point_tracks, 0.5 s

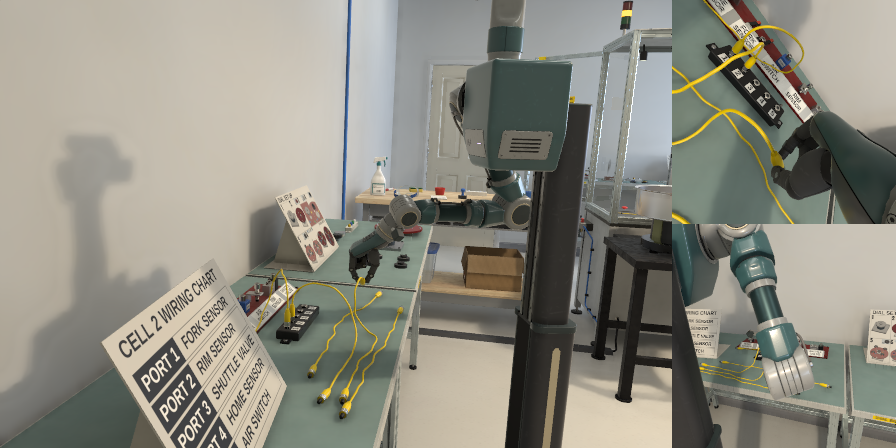R 73 150 1489, -1 93 36, -100 -4 8, 1, tips 16 35 123, 16 59 124, 7 45 63, -10 43 55, -22 42 51. Base. Camera 535, 3 -98 -18
0: (363.1, 237.3, 1.446)
1: (365.6, 277.8, 1.489)
2: (357.8, 277.4, 1.490)
3: (0.016, 0.035, 0.123)
4: (0.016, 0.059, 0.124)
5: (0.007, 0.045, 0.063)
6: (-0.010, 0.043, 0.055)
7: (-0.022, 0.042, 0.051)
base: (0.000, 0.000, 0.000)

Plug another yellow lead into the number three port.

0: (327.3, 236.8, 1.438)
1: (330.7, 282.1, 1.414)
2: (323.0, 282.0, 1.414)
3: (0.021, 0.067, 0.107)
4: (0.022, 0.028, 0.107)
6: (-0.010, 0.043, 0.056)
